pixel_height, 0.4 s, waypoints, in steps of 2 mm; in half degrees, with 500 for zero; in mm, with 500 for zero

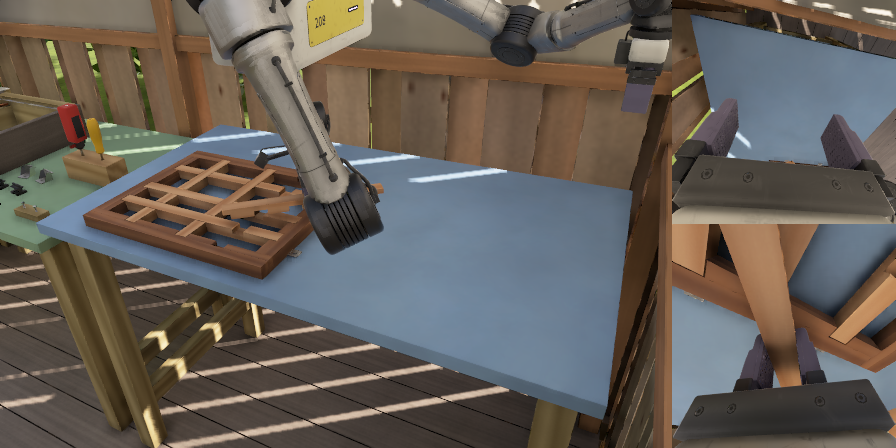R -77 542 1013, 0 100 0, -19 1 98, 27. L 520 318 923, 0 100 0, -47 0 -88, 94. Camera 1465, -2 52 86, 100 5 0

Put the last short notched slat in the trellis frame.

R286191461500441501473 L635095573
